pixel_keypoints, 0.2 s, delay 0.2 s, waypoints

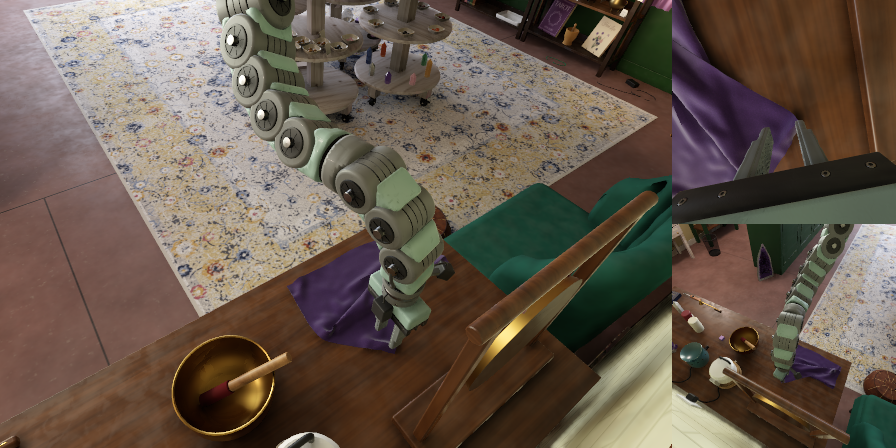R 102 211 817, -5 67 74, 54 64 -55, 34. Base. Camera 775, 5 -68 -74

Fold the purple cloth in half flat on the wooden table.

R558621525541654522558685522 B500500500
